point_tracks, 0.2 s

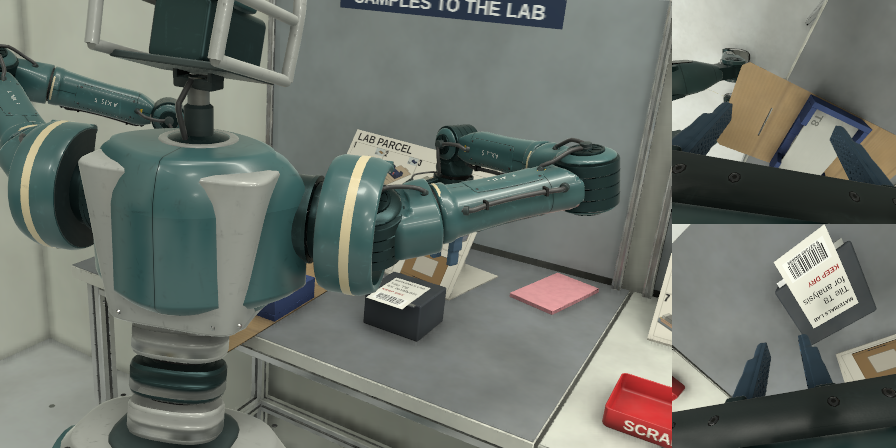R 197 56 1333, -6 94 34, -59 -31 75, 32. L -313 1 1395, -5 94 34, 33 -31 89, 110. Base. Camera 665, 6 -94 -34
0: (450.7, 190.7, 1.292)
1: (453.4, 258.5, 1.313)
2: (433.3, 248.7, 1.352)
10: (169.1, 162.7, 1.354)
11: (188.0, 213.5, 1.453)
12: (152.0, 234.5, 1.337)
base: (0.000, 0.000, 0.000)

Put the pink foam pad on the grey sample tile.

0: (451.0, 191.0, 1.292)
1: (453.6, 258.8, 1.313)
2: (433.5, 248.9, 1.352)
10: (169.4, 162.6, 1.354)
11: (188.2, 213.5, 1.453)
12: (152.3, 234.5, 1.337)
base: (-0.002, -0.034, 0.051)
